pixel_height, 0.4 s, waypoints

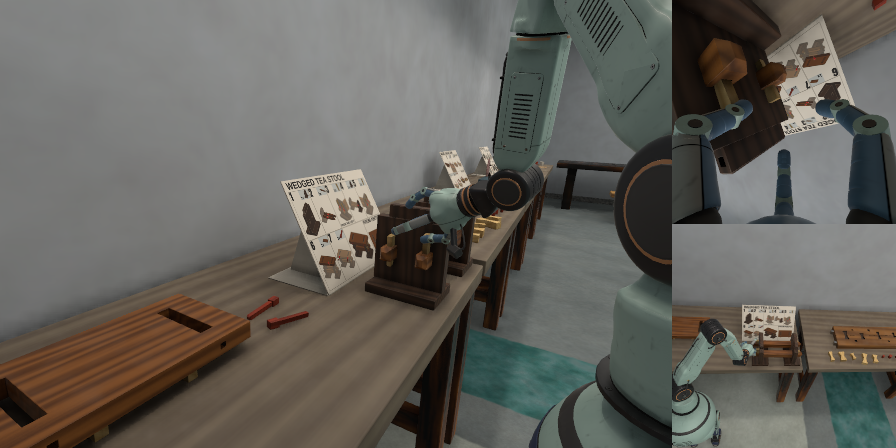R 178 204 824, -53 48 70, -72 -69 -8, 81, tips 0 -48 147, 42 24 147, -42 24 147. Base. Camera 399, 1 25 97, 100 -4 0

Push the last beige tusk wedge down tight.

R409225193500500500501t500500500i499500500m500500500
